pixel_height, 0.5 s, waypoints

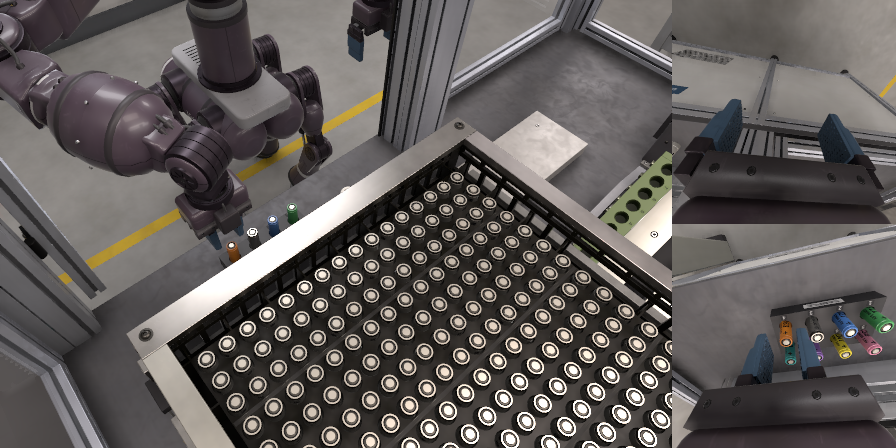R -173 647 429, 1 100 0, 77 -1 64, 31. L 93 635 919, 0 100 0, 77 0 64, 94. Camera 744, 1 82 57, 100 -2 0

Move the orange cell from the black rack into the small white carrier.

R231246063500500500500 L373042109
